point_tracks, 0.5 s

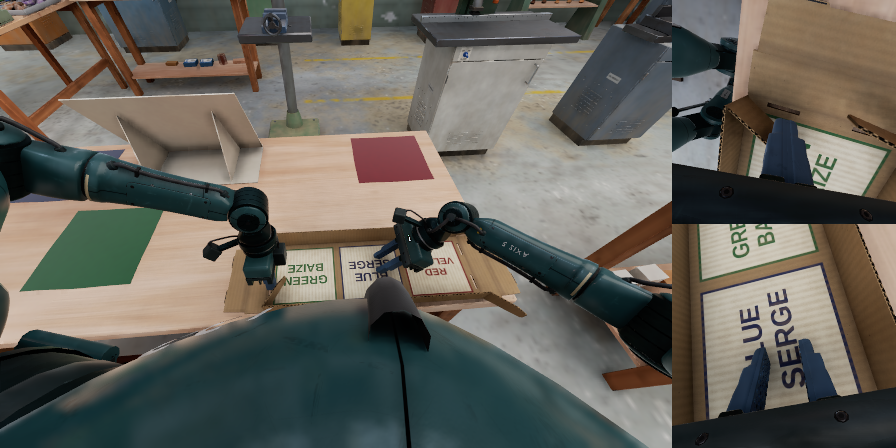R 110 93 621, -63 51 59, -6 -79 61, 30. L -144 133 565, 0 75 66, -7 -66 75, 0. Base. Head 10 52. Camera 564, 0 -62 -79
0: (420.4, 237.8, 0.550)
1: (381.6, 270.1, 0.606)
2: (378.2, 252.3, 0.636)
10: (259.1, 245.3, 0.485)
11: (270.6, 278.9, 0.572)
12: (269.5, 286.4, 0.557)
base: (0.000, 0.000, 0.000)
head: (0.175, 0.907)

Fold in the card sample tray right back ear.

0: (419.0, 241.4, 0.559)
1: (381.7, 273.2, 0.616)
2: (378.4, 255.3, 0.647)
10: (276.0, 255.1, 0.473)
11: (285.2, 287.9, 0.560)
12: (284.5, 295.9, 0.545)
head: (0.173, 0.907)
